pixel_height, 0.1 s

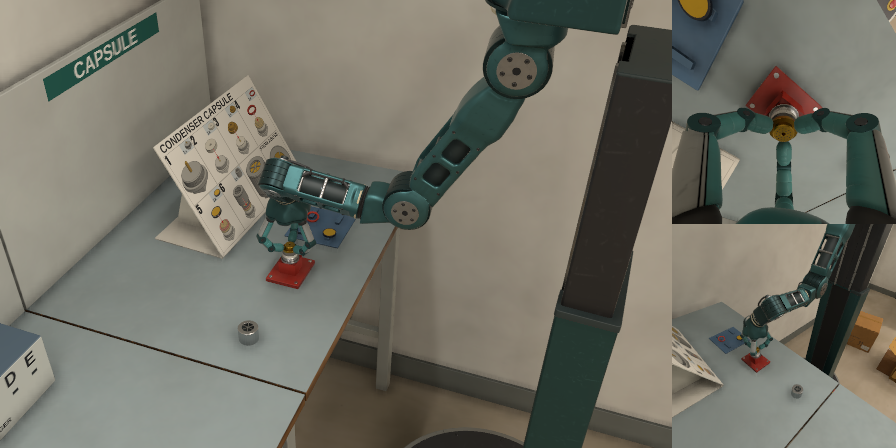R -101 988 1287, 0 100 0, -18 0 -98, 28, tips 0 -23 136, 19 11 136, -19 11 136. Base. Camera 1056, 0 58 81, 100 0 0

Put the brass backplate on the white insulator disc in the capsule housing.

R289250063500500500485t500502498i497499499m503499499 B500500500
